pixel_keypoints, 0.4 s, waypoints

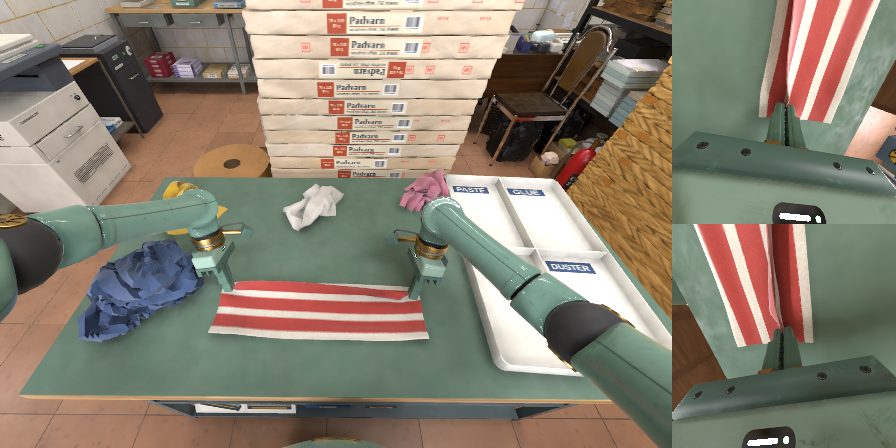R 188 167 667, -14 87 46, 0 -47 88, 3. L -267 152 680, 15 88 46, -1 46 -89, 2. Base. Head 0 48. Camera 1457, 0 -67 -74

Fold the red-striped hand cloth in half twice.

R590544498577609501574591520 L376532498391597501397579523 B500500500 E500500
